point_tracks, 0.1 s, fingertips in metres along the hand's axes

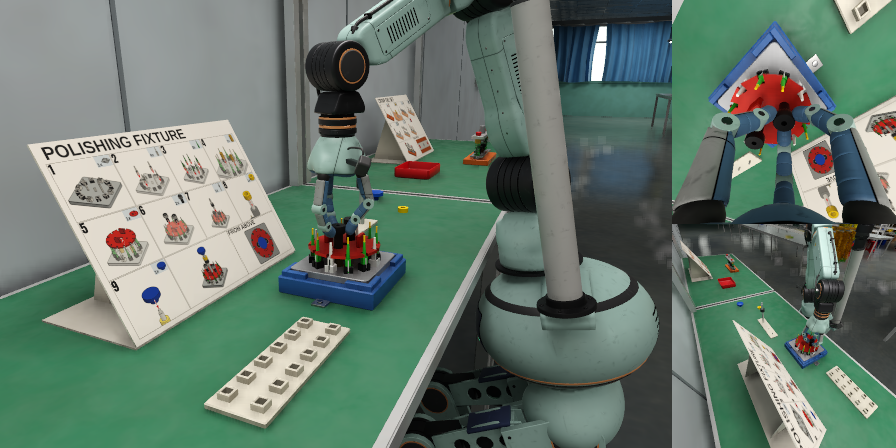R 4 3 813, 1 96 29, -99 -2 10, 20, tips 0 -18 146, 15 11 146, -15 9 146. Base. Camera 347, 0 -96 -29
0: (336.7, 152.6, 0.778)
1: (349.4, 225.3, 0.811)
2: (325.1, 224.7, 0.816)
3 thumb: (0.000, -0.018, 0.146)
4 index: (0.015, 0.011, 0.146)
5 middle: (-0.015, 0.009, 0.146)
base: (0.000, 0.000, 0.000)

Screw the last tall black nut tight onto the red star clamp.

0: (337.7, 152.3, 0.778)
1: (344.6, 226.0, 0.806)
2: (331.4, 223.6, 0.819)
3 thumb: (0.000, -0.011, 0.143)
4 index: (0.005, 0.004, 0.141)
5 middle: (-0.005, 0.002, 0.141)
